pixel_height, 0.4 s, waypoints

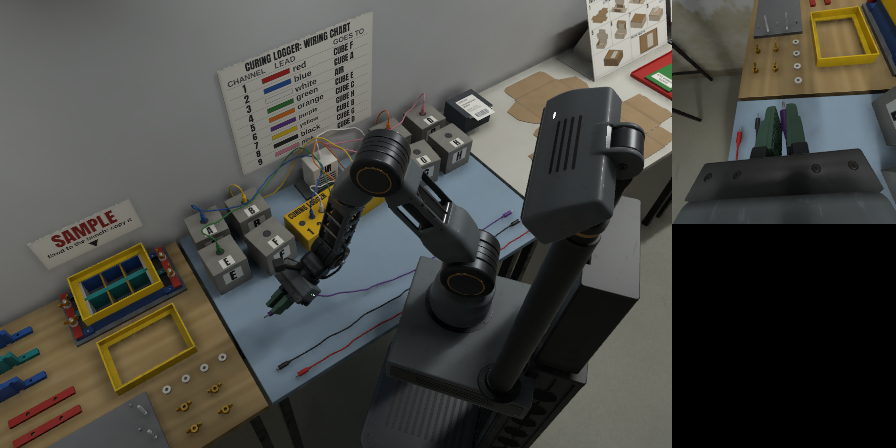R -188 1097 622, -71 48 -51, -61 -6 79, 10. Base. Camera 1242, -3 78 62, 100 4 0

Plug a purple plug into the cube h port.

R291258218543473508490 B500500500
